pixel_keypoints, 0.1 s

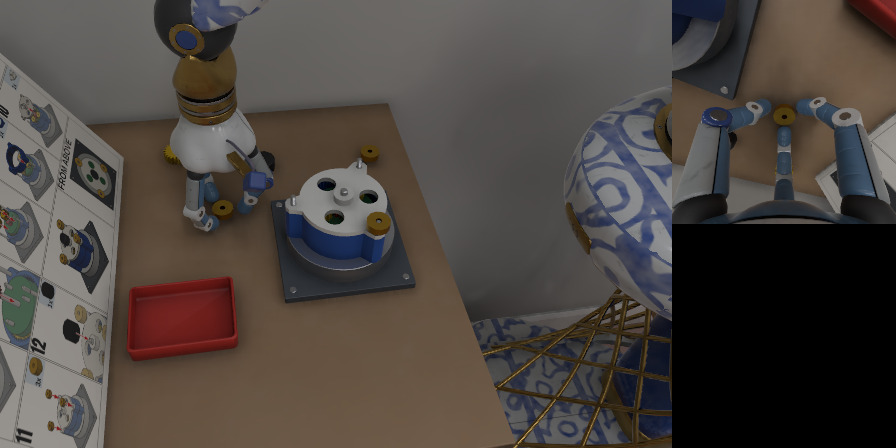R -140 -23 739, -5 65 76, -99 5 -11, 35, tips 0 -26 147, 22 13 147, -22 13 147. Base. Camera 565, 5 -66 -75

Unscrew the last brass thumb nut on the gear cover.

R375345486410460487360461489t500500500i499500500m500500500 B500500500
